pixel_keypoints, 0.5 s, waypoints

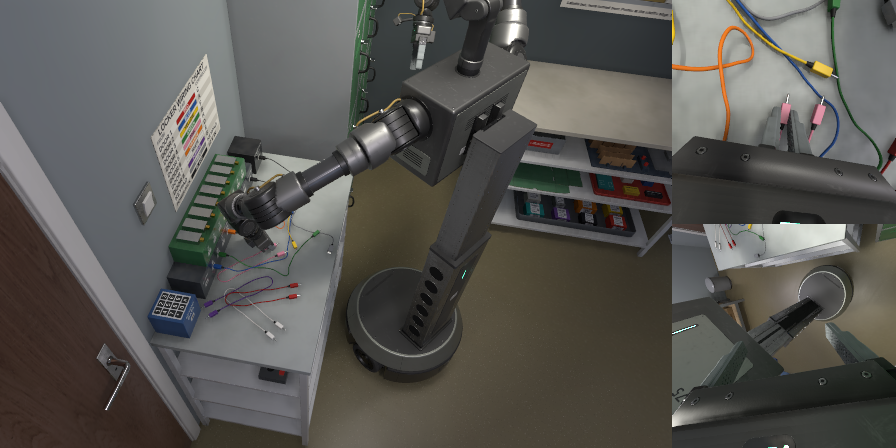R 270 -536 1578, -12 95 29, 1 -30 96, 110. L -231 76 1649, 31 41 86, 55 66 -51, 11. Base. Camera 1348, 5 -63 -77

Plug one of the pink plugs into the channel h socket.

R584206500 L421498481437520486434515482 B500500500
